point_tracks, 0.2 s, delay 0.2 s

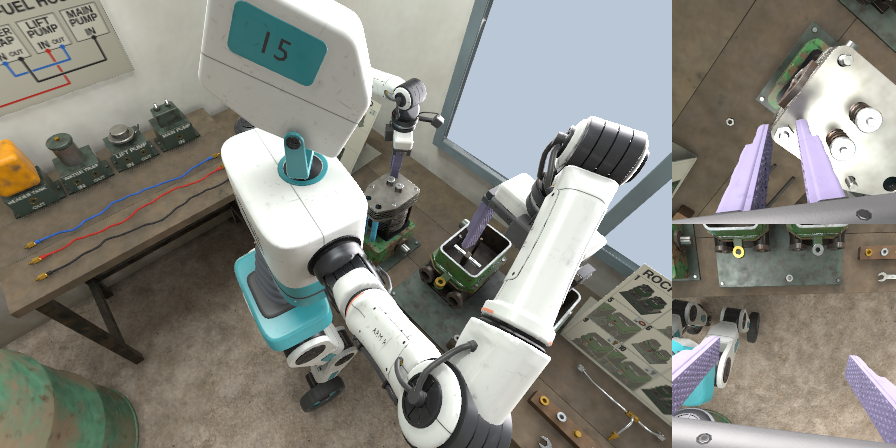R 267 79 561, -1 58 81, 49 71 -51, 128. L 177 -164 1045, 0 58 81, -8 81 -58, 25. Base. Camera 1036, 1 -58 -81
0: (533.5, 229.7, 0.464)
1: (467.5, 238.3, 0.599)
2: (534.2, 309.4, 0.524)
10: (399.6, 138.1, 0.947)
11: (393.6, 174.4, 1.032)
12: (393.2, 163.7, 1.058)
base: (0.000, 0.000, 0.000)

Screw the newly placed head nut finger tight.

10: (399.7, 138.1, 0.947)
11: (399.4, 172.7, 1.036)
12: (387.5, 165.4, 1.054)
